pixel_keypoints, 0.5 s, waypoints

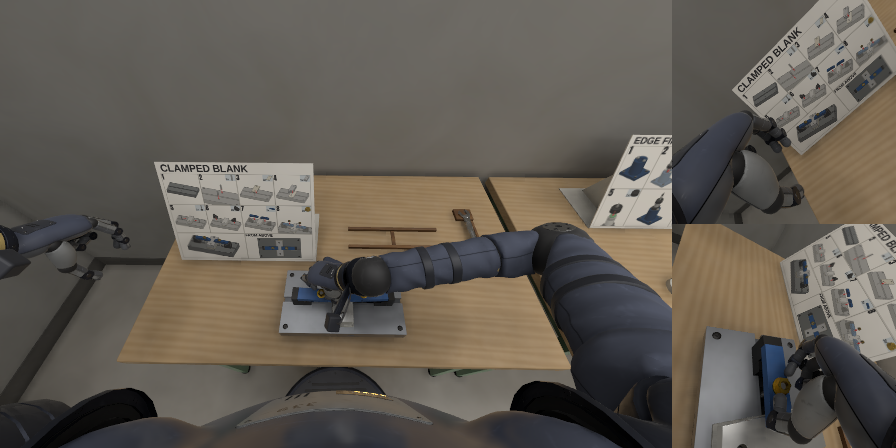R -36 175 618, -2 60 80, -84 -44 31, 13, tips 19 28 106, 18 67 108, 7 44 71, -10 41 64, -22 40 58. L -434 65 459, 0 59 81, -16 79 -58, 49, tips 15 -15 124, 24 -78 125, 6 -79 125, -10 -40 66, -21 -39 60. Base. Camera 680, 0 -59 -80

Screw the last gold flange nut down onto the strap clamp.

R484570500488604503482597498t489508499i510490499m500500499r500500499l500500500 L212492501258576497286525504t500500500i500500500m500500500r500500499l500500500 B500500500
